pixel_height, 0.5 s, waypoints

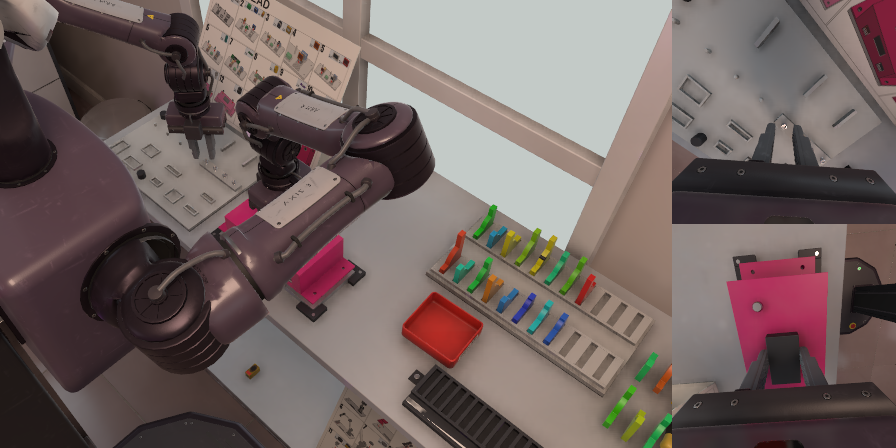R -97 936 767, 0 100 0, -68 0 -73, 40. L -283 990 1007, 0 100 0, 100 0 -5, 23. Base. Camera 1038, 0 77 63, 100 0 0

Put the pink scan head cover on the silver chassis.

R283225095500500500460 L203151049 B500500500
